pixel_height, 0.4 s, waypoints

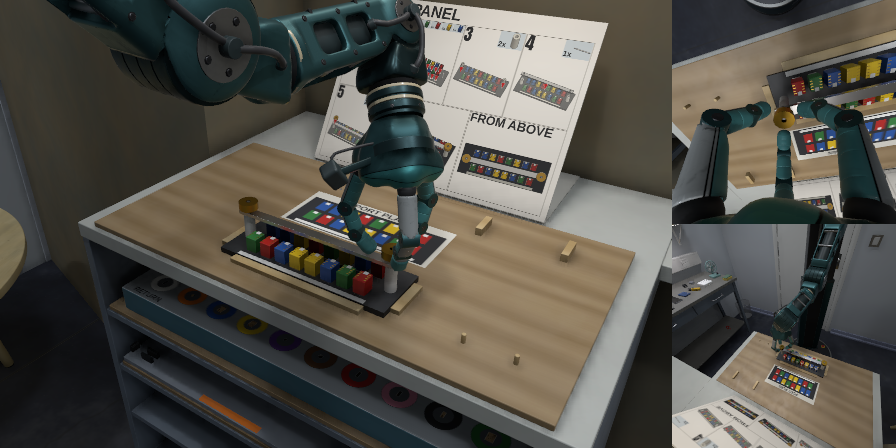R 65 383 600, 0 100 0, -19 0 98, 37, tips 0 -27 152, 23 13 152, -23 13 152. Base. Camera 464, 0 51 86, 100 0 0

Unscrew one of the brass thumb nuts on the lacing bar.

R391248075500500500488t500508500i494497500m505497500 B500500500
